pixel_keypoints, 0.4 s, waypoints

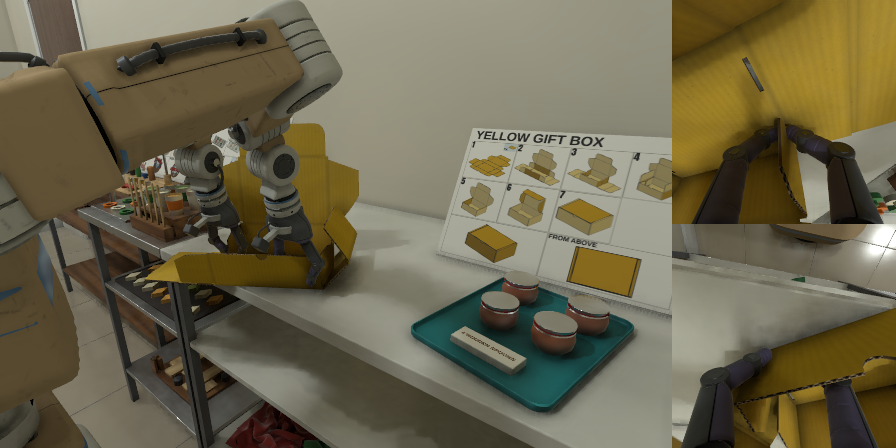R -67 100 772, 15 85 51, -84 -17 52, 15, tips 0 -22 145, 0 10 144. L -225 72 901, 14 82 56, -89 -14 43, 0, tips 0 9 144, 0 -5 144. Base. Camera 1178, -3 -94 -33

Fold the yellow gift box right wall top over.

R433504472454589473446584466t500518494i500480490 L382485504395551503402553503t500486494i500522487 B500500500
